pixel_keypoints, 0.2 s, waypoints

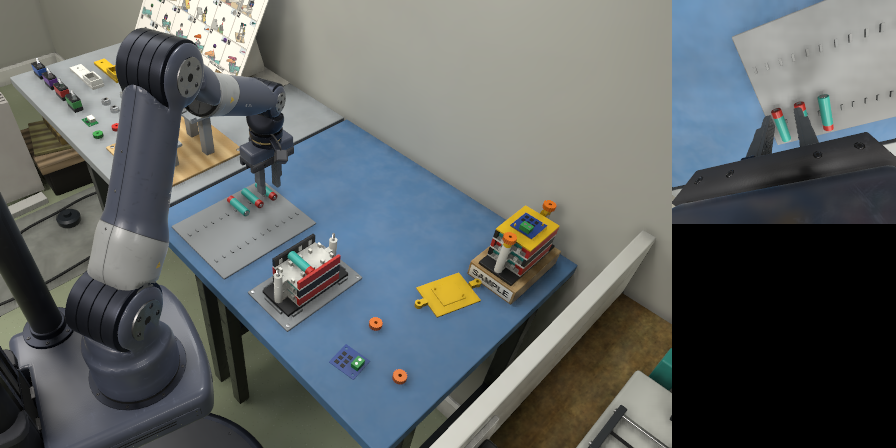R -151 -88 1260, -4 72 69, -73 45 -51, 31. Base. Camera 878, 4 -72 -70

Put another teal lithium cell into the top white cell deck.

R427368522438425520420438521 B500500500
